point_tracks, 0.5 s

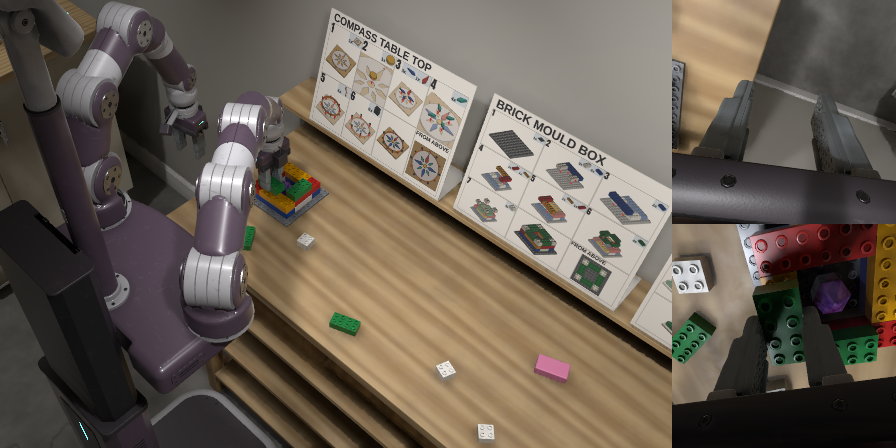R -162 -109 1907, -2 67 74, 66 -55 51, 30. L -365 -190 1920, -2 67 74, -85 -41 34, 48. Base. Camera 1448, 2 -66 -75
0: (268.3, 143.6, 1.818)
1: (263.2, 184.7, 1.894)
2: (277.4, 174.3, 1.920)
10: (183.9, 110.3, 1.831)
11: (179.3, 142.4, 1.932)
12: (200.6, 152.6, 1.908)
base: (0.000, 0.000, 0.000)

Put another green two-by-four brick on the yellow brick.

0: (268.5, 144.5, 1.819)
1: (264.8, 184.6, 1.898)
2: (276.3, 176.2, 1.919)
10: (183.9, 110.4, 1.831)
11: (179.3, 142.4, 1.932)
12: (200.6, 152.6, 1.908)
